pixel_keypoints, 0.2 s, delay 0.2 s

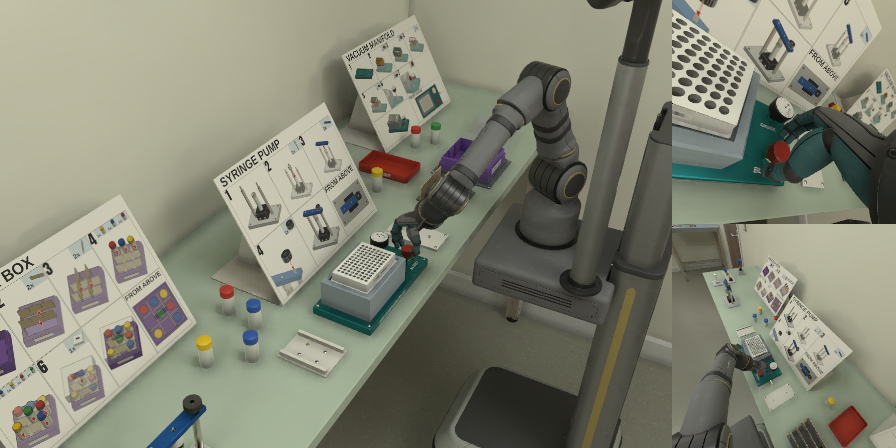R 154 56 1547, 1 83 56, -53 -47 71, 42, tips 13 12 104, 18 67 105, 4 67 105. Base. Camera 974, -1 -83 -56

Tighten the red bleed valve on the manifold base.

R572468499586537512555536487t500499500i500500500m500500500 B500500500
